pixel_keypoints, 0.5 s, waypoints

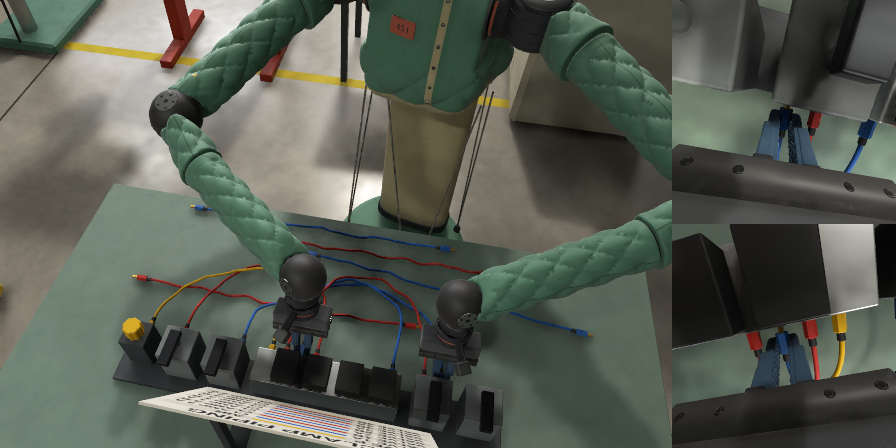R -70 259 1151, -5 77 64, -98 -16 12, 12. L 214 308 1117, -5 79 61, -98 -16 12, 12. Base. Camera 1991, 0 -61 -79

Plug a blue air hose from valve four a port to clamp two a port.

R467626500470687498460685497 L614666500599723499608725500 B500500500
